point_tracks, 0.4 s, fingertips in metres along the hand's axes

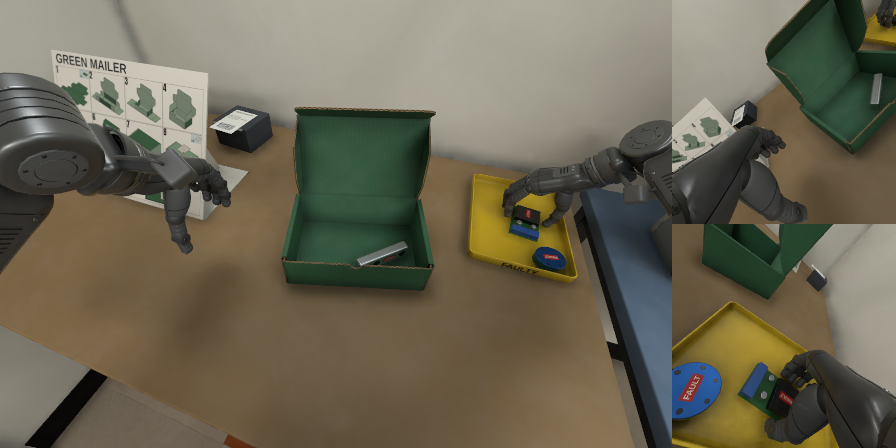R 422 -17 654, 2 67 75, -88 -34 32, 61, tips 15 9 124, 21 86 125, 4 84 125, -12 84 122, -27 83 111. L -196 -5 445, 0 69 72, -26 70 -67, 83, tips 15 2 124, 21 -96 125, 4 -96 125, -12 -97 121, -28 -97 106. Base. Head 0 37. Camera 1262, 0 -69 -73
0: (556.7, 171.7, 0.564)
1: (547.8, 221.4, 0.641)
2: (507.5, 209.1, 0.667)
3 thumb: (0.015, 0.009, 0.124)
4 index: (0.021, 0.086, 0.125)
5 middle: (0.004, 0.084, 0.125)
6 ring: (-0.012, 0.084, 0.122)
7 little: (-0.027, 0.083, 0.111)
10: (172.6, 149.8, 0.358)
11: (183.4, 245.3, 0.411)
12: (221.7, 197.3, 0.479)
13 thumb: (0.015, 0.002, 0.124)
14 index: (0.021, -0.096, 0.125)
15 middle: (0.004, -0.096, 0.125)
16 ring: (-0.012, -0.097, 0.121)
17 little: (-0.028, -0.097, 0.106)
base: (0.000, 0.000, 0.000)
head: (0.001, 0.645)

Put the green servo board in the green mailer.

0: (556.6, 172.0, 0.565)
1: (544.5, 220.6, 0.643)
2: (510.6, 210.3, 0.666)
3 thumb: (0.015, 0.016, 0.124)
4 index: (0.021, 0.079, 0.125)
5 middle: (0.004, 0.077, 0.125)
6 ring: (-0.012, 0.076, 0.122)
7 little: (-0.028, 0.090, 0.109)
10: (172.6, 149.7, 0.358)
11: (183.4, 245.3, 0.411)
12: (221.8, 197.3, 0.479)
14 index: (0.021, -0.095, 0.125)
16 ring: (-0.013, -0.096, 0.121)
17 little: (-0.028, -0.098, 0.106)
